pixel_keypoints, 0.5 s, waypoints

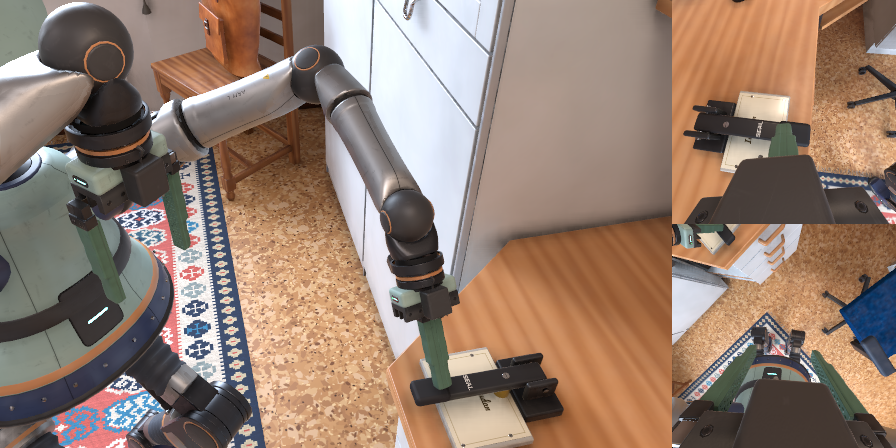R -191 39 598, 0 76 65, -54 54 -64, 80. L 143 209 793, 22 96 16, -91 27 -32, 0. Camera 742, 0 -76 -65

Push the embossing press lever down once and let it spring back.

R286410500 L587595491597725490613715491
